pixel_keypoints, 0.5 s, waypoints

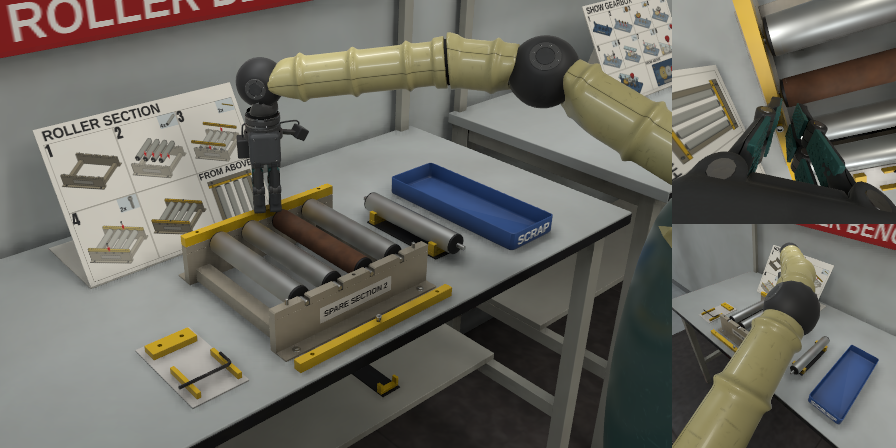R -130 -46 1502, 1 88 47, 14 47 -87, 18. Camera 783, -1 -88 -47

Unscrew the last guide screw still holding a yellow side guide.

R427375501430459495431466506
